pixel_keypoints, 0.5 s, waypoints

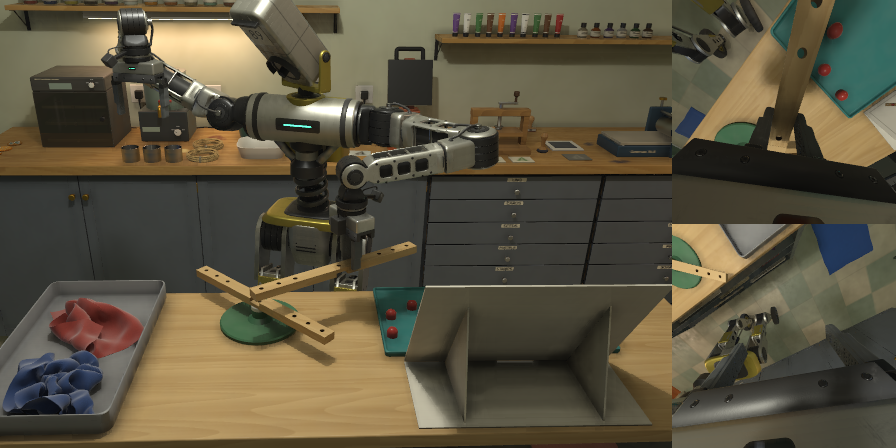R -475 -277 1490, -1 92 40, -97 -12 23, 110. L 33 82 1358, 0 91 41, 54 34 -77, 29. Base. Camera 761, 1 -91 -40

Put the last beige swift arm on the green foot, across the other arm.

R302256500331333500284328500 L434495492439571502433567483 B500500500
